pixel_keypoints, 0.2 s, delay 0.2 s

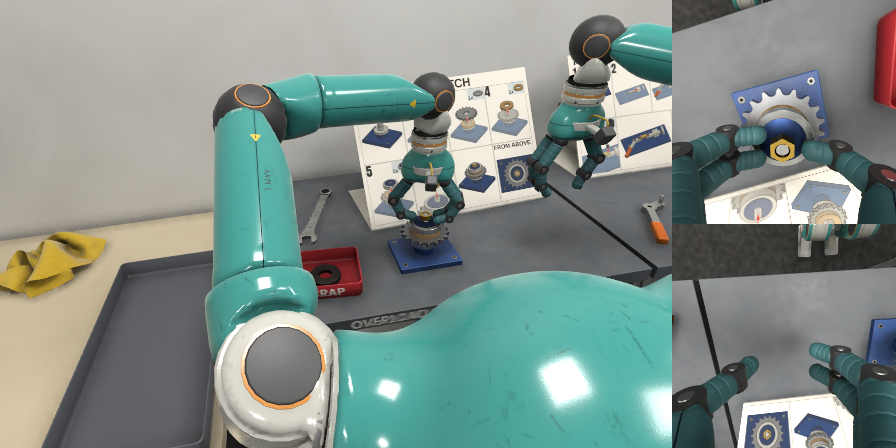R 399 -72 747, 6 84 54, -99 14 -10, 48, tips 0 -33 145, 12 32 147, -12 32 147. L 167 -7 795, 7 84 54, -99 -3 16, 29, tips 0 24 129, 12 -23 131, -12 -23 131. Base. Camera 515, -7 -84 -54

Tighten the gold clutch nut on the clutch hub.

R739340500741435500703442500t500500500i500500500m500500500 L590406498576493498598494499t500495498i500506498m500505498 B500500500
